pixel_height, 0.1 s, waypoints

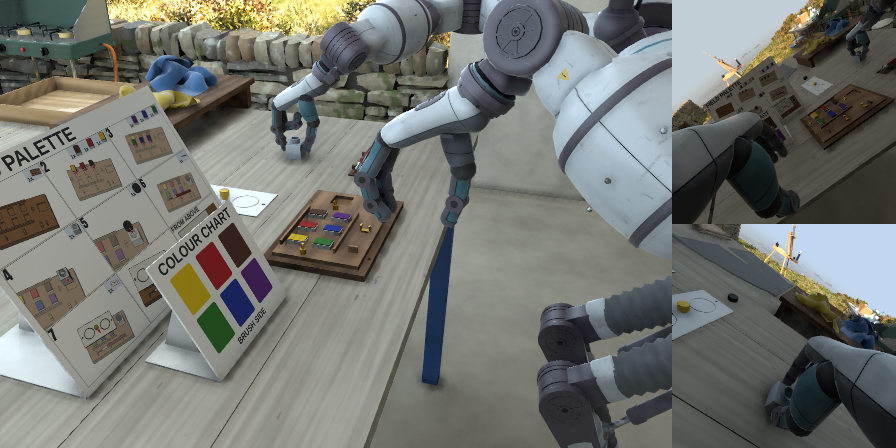R -99 508 1332, 0 100 0, -96 0 29, 17, tips 21 30 153, 23 82 155, 9 54 82. L 102 348 685, 1 100 0, 93 -1 -38, 59, tips 21 -18 153, 30 -98 155, 6 -98 155. Base. Camera 540, 0 48 88, 100 1 0

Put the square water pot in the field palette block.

R294143033500500500486t501515497i502486497m500500497 L417207192499500501501t499500500i500500500m500500500 B499500500
